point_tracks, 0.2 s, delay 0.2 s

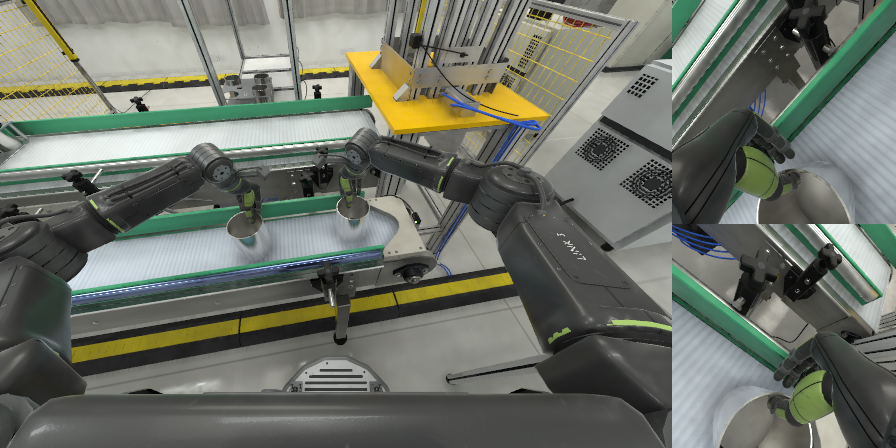R 34 -75 705, 5 81 59, -21 -57 79, 18, tips 15 25 125, 21 58 126, 4 56 125, -13 58 122, -28 59 109. L -240 -27 667, 0 82 58, -6 57 -82, 16, tips 15 -25 125, 21 -55 126, 4 -57 126, -13 -58 122, -28 -61 109. Base. Head 0 52. Camera 592, 0 -62 -79
0: (344.8, 162.5, 0.634)
1: (347.2, 202.2, 0.690)
2: (344.2, 196.4, 0.720)
3: (0.015, 0.025, 0.125)
4: (0.021, 0.058, 0.126)
5: (0.004, 0.056, 0.125)
6: (-0.013, 0.058, 0.122)
7: (-0.028, 0.059, 0.109)
10: (245.1, 176.0, 0.598)
11: (252.0, 217.2, 0.652)
12: (256.4, 210.6, 0.682)
13: (0.015, -0.025, 0.125)
14: (0.021, -0.055, 0.126)
15: (0.004, -0.057, 0.126)
16: (-0.013, -0.058, 0.122)
17: (-0.028, -0.061, 0.109)
base: (0.000, 0.000, 0.000)
head: (-0.001, 0.902)

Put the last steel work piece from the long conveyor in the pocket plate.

0: (344.9, 162.3, 0.634)
1: (346.8, 201.1, 0.695)
2: (344.8, 197.2, 0.715)
3: (0.016, 0.035, 0.123)
4: (0.021, 0.051, 0.124)
5: (0.004, 0.051, 0.124)
6: (-0.013, 0.051, 0.122)
7: (-0.028, 0.054, 0.109)
10: (245.1, 176.0, 0.598)
11: (253.0, 215.7, 0.659)
12: (255.4, 212.0, 0.675)
13: (0.015, -0.038, 0.122)
14: (0.021, -0.046, 0.124)
15: (0.004, -0.052, 0.124)
16: (-0.013, -0.049, 0.122)
17: (-0.028, -0.052, 0.109)
